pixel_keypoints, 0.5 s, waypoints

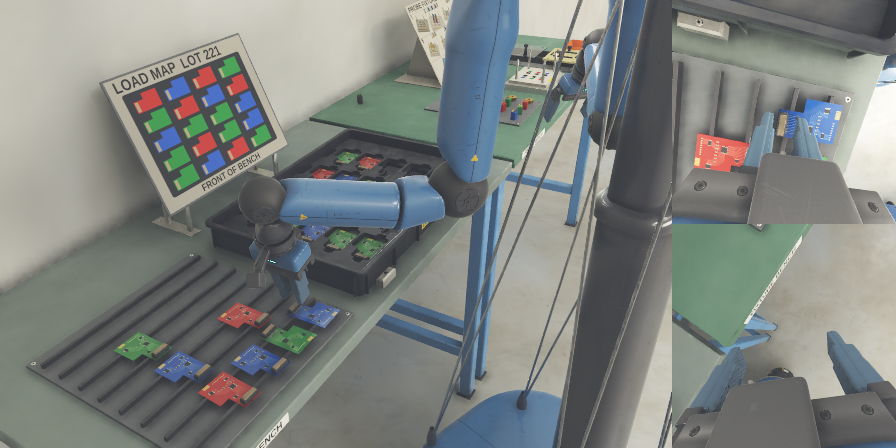R 599 -288 1631, -5 56 83, 98 -14 15, 94. L -75 121 1128, 17 71 68, 86 23 -46, 25. Base. Camera 729, -4 -86 -51

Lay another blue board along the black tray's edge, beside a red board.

R745282500 L443545510469617509448607509 B500500500
